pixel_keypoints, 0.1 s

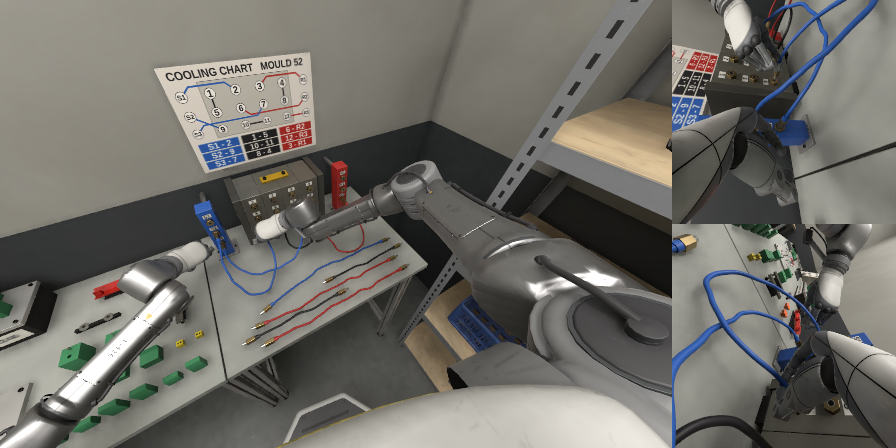R -254 55 824, -33 25 91, -88 25 -39, 0, tips 18 40 122, 19 62 124, 7 48 70, -12 46 61. L -459 117 741, -50 19 84, -62 60 -51, 11, tips 16 -31 122, 18 -71 124, 7 -47 81, -11 -43 71. Base. Camera 713, 0 -69 -73

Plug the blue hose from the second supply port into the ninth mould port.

R432510501433520501428522501t501505498i501495498m500500500r500500500 L361547500358554503365547497t500500500i500500500m500500500r500499499 B500500500
